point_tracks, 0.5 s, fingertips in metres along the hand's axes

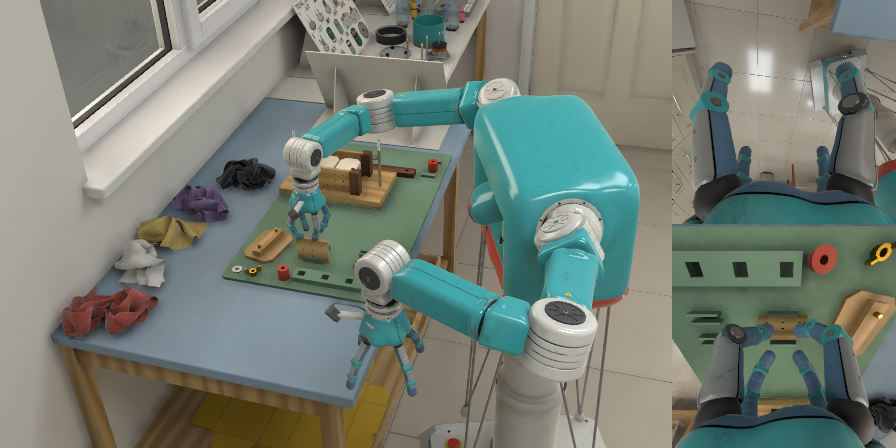R -62 19 1965, 6 82 57, -44 -49 75, 34, tips 0 -23 123, 24 0 123, 0 24 123, -24 0 123. L 86 243 1413, 6 82 57, -54 -45 71, 126, tips 0 73 123, 73 0 123, 0 -73 123, -73 0 123. Base. Camera 1224, -6 -82 -57
0: (305.3, 188.4, 1.897)
1: (314.0, 236.3, 1.945)
2: (304.7, 225.2, 1.985)
3 thumb: (0.000, -0.023, 0.123)
4 index: (0.024, 0.000, 0.123)
5 middle: (0.000, 0.024, 0.123)
6 ring: (-0.024, 0.000, 0.123)
10: (383.3, 311.2, 1.344)
11: (361.1, 340.5, 1.464)
12: (410.9, 389.1, 1.361)
13 thumb: (0.000, 0.073, 0.123)
14 index: (0.073, 0.000, 0.123)
15 middle: (0.000, -0.073, 0.123)
16 ring: (-0.073, 0.000, 0.123)
base: (0.000, 0.000, 0.000)

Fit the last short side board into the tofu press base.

0: (305.7, 189.4, 1.899)
1: (313.4, 236.1, 1.951)
2: (305.9, 227.2, 1.984)
3 thumb: (0.000, -0.019, 0.122)
4 index: (0.019, 0.000, 0.121)
5 middle: (0.000, 0.019, 0.121)
6 ring: (-0.019, 0.000, 0.121)
10: (383.4, 311.1, 1.344)
11: (361.2, 340.4, 1.464)
12: (411.0, 389.0, 1.361)
base: (0.000, 0.000, -0.001)
